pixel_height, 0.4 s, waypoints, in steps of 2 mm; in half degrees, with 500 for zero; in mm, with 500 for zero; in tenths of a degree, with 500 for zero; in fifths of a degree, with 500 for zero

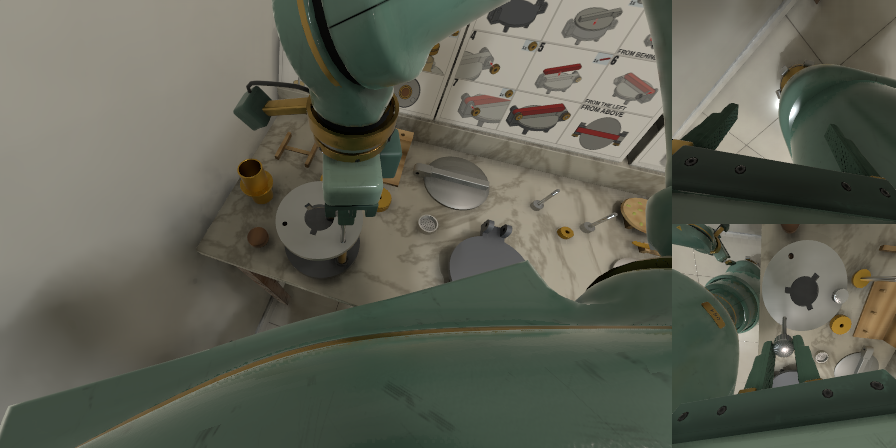R 13 282 164, 0 100 0, -2 0 100, 24. L -240 882 -73, 0 100 0, 97 0 26, 110. Base. Head -15 64. Camera 1350, 0 90 44, 100 0 0

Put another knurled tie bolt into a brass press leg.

R345208530500500500492 B500500500 E500500
